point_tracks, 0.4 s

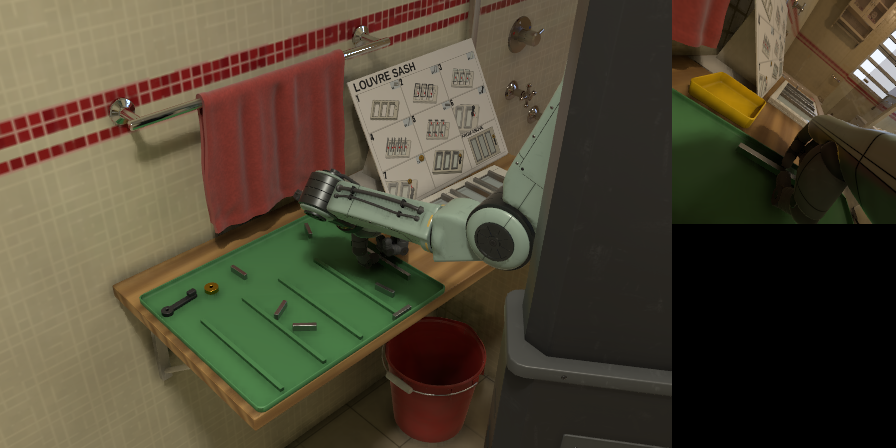R 89 72 1387, 10 79 61, 79 -43 43, 0, tips 22 43 128, 24 69 131, 8 52 79, -14 50 71. Base. Camera 832, 0 -84 -55
0: (376.2, 210.7, 1.314)
1: (376.3, 261.6, 1.383)
2: (384.1, 257.0, 1.391)
3: (0.022, 0.043, 0.128)
4: (0.024, 0.069, 0.131)
5: (0.008, 0.052, 0.079)
6: (-0.014, 0.050, 0.071)
base: (0.000, 0.000, 0.000)

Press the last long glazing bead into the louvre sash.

0: (376.2, 208.9, 1.312)
1: (375.9, 260.3, 1.380)
2: (384.6, 255.1, 1.390)
3: (0.022, 0.041, 0.128)
4: (0.024, 0.072, 0.131)
5: (0.008, 0.052, 0.089)
6: (-0.014, 0.048, 0.079)
